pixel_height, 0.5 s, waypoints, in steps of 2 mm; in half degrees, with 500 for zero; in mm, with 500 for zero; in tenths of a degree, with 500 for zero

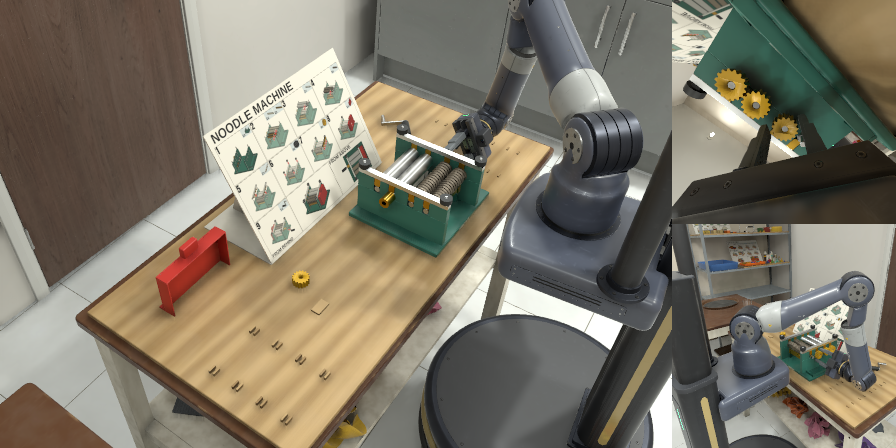R 275 942 1208, -58 0 -81, 41 87 -29, 42. Base. Camera 1791, 1 69 73, 100 -1 0

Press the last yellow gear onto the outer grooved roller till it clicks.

R455155424500500500502 B500500500
